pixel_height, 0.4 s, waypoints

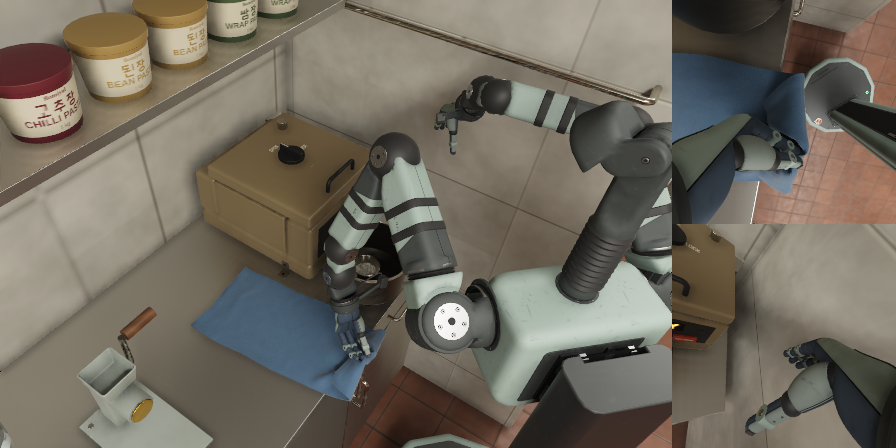R 294 721 1025, 0 100 0, -19 0 98, 81, tips 13 -10 103, 18 89 104, 3 90 105, -11 90 102. L 112 1021 624, 43 47 -77, 23 -88 -41, 0, tips 14 -31 107, 20 -42 105, 3 -39 106, -11 -38 102. Camera 1086, 3 71 71, 100 -5 0

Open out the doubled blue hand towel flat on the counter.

R444137365500500500500 L370356060500500500500t500478493i497511496m501504498r500500500
